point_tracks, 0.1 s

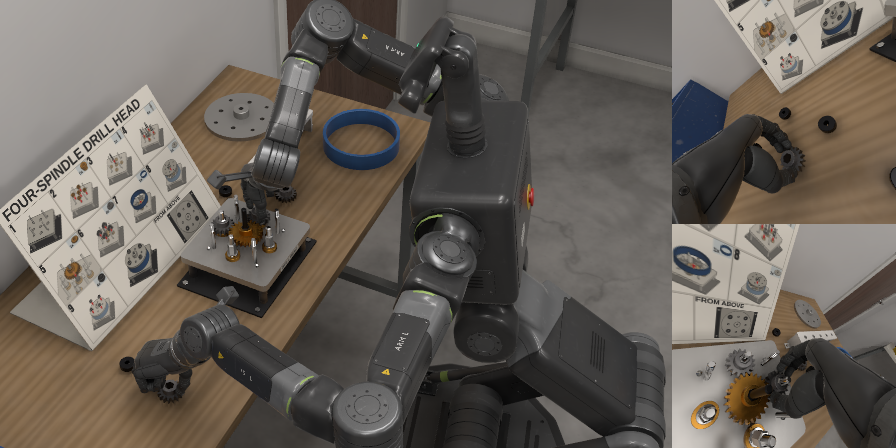R -149 -27 1913, 0 73 69, -31 -65 69, 31, tips 15 24 124, 24 70 125, 6 69 125, -10 40 66, -21 39 59. L -284 273 1708, 0 73 68, 94 23 -25, 28, tips 15 -25 124, 24 -68 125, 6 -70 125, -10 -40 63, -21 -39 57. Camera 1391, 0 -73 -68
0: (253.1, 160.0, 1.830)
1: (259.9, 217.4, 1.895)
2: (253.1, 200.1, 1.930)
3: (0.015, 0.024, 0.124)
4: (0.024, 0.070, 0.125)
5: (0.006, 0.069, 0.125)
6: (-0.010, 0.040, 0.066)
7: (-0.021, 0.039, 0.059)
10: (158.7, 337.9, 1.626)
11: (180.0, 388.2, 1.702)
12: (154.4, 380.4, 1.714)
13: (0.015, -0.025, 0.124)
14: (0.024, -0.068, 0.125)
15: (0.006, -0.070, 0.125)
16: (-0.010, -0.040, 0.063)
17: (-0.021, -0.039, 0.057)

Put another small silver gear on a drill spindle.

6: (-0.010, 0.040, 0.065)
10: (158.6, 337.9, 1.626)
11: (181.3, 388.5, 1.701)
12: (153.0, 380.0, 1.715)
13: (0.015, -0.022, 0.124)
14: (0.023, -0.071, 0.125)
15: (0.006, -0.070, 0.126)
16: (-0.010, -0.040, 0.066)
17: (-0.021, -0.039, 0.059)
